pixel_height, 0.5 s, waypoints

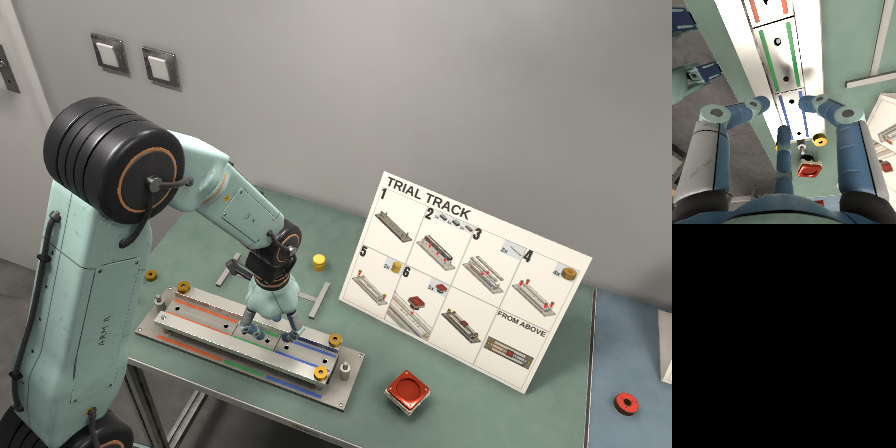R -61 902 604, 1 100 0, 90 -1 44, 38, tips 0 -27 147, 24 14 147, -23 13 146. Base. Camera 1011, 4 71 70, 100 -6 0

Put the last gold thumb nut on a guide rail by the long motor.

R234303110500432500499i500500500m500500500 B500500500
